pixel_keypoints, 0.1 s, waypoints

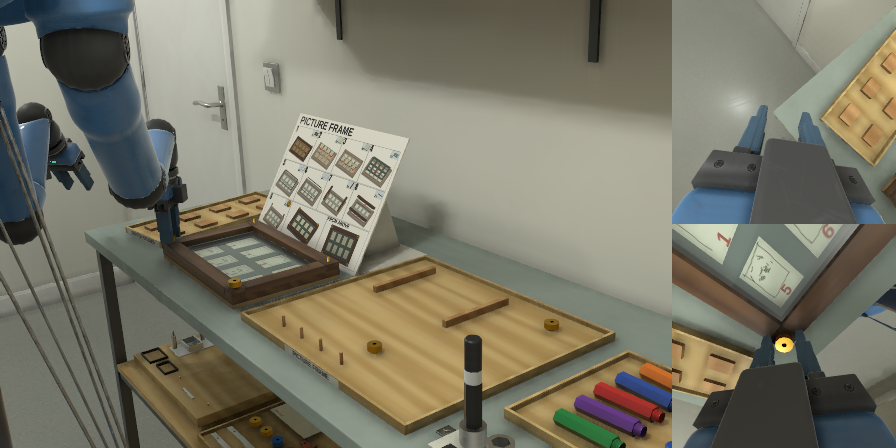R -368 24 1780, 6 95 32, -18 32 -93, 33. L -631 -100 1965, 20 60 77, 96 4 -28, 46. Base. Camera 1470, -5 -95 -31

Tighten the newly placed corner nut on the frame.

R327437500329511498339519502 L221388500255438500232437500 B500500500
